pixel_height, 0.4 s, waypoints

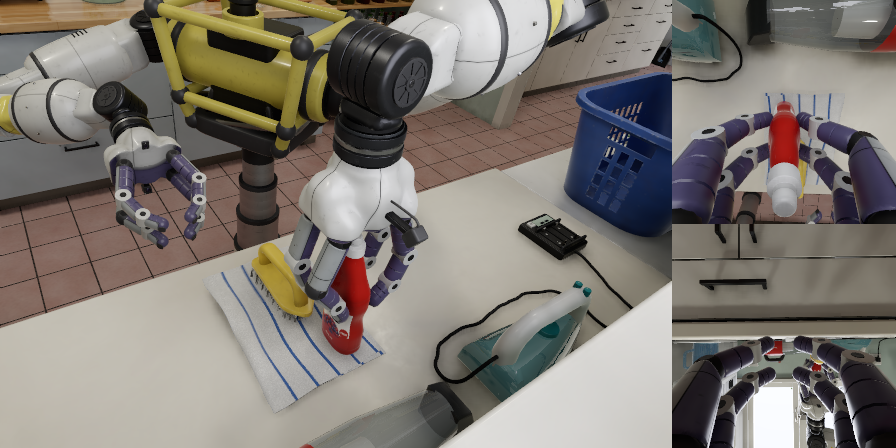R -248 586 700, 53 32 -79, 83 0 56, 30, tips 29 -28 234, 29 28 235, -29 27 235, -29 -28 234. L 74 503 488, 3 100 1, -83 3 -55, 35, tips 30 31 234, 29 -30 234, -29 -28 234, -29 28 234. Camera 630, 7 61 79, 99 -11 0

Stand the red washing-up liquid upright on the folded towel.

R174225043500500500501t500500500i500500500m500500500r500500500 L346292118499500501485t500474489i500540483m500540482r500459481
